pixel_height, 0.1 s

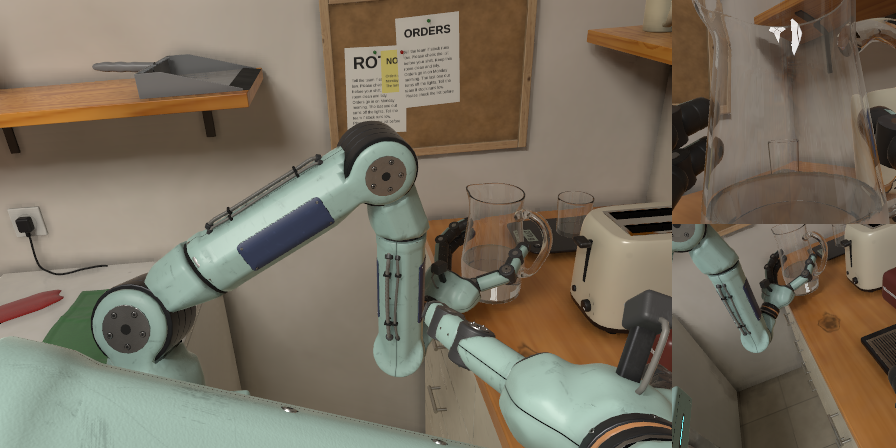R 149 302 353, 10 37 92, 91 33 -23, 152, tips 0 -92 177, 15 90 178, -15 90 178. L 259 494 920, 69 -40 60, 66 0 -75, 100, tips 0 65 176, 15 -56 178, -15 -58 178. Camera 642, -3 43 90, 100 8 0

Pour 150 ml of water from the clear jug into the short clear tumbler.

R543357340500500500500 L489238151500500499486t500464497i500529496m500529497
